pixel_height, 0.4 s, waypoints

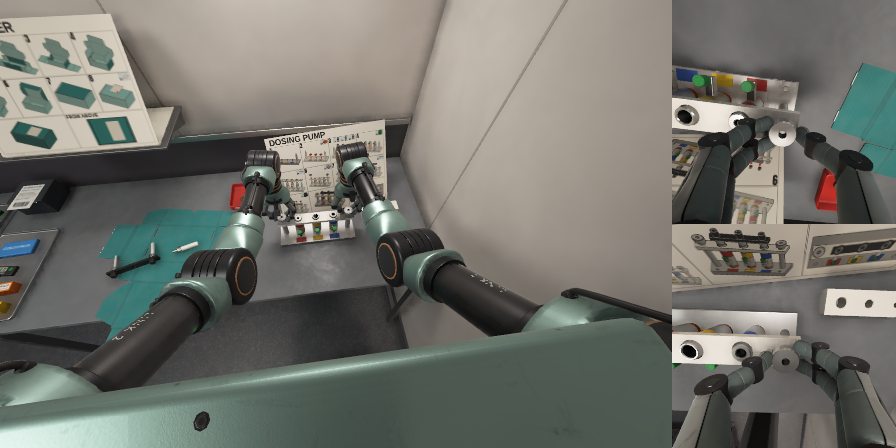R 41 687 498, 0 100 1, 98 0 22, 21, tips 0 -19 145, 12 18 146, -12 20 146. L -181 688 470, 0 100 0, -98 0 -21, 21, tips 0 20 145, 12 -20 147, -12 -17 146. Base. Head -7 57. Camera 806, 0 84 54, 100 0 0

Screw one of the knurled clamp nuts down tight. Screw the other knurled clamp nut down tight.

R347209118500487500503t500498500i500502500m500502500 L280216119500486500503t500502500i500498500m500498500 B500500500
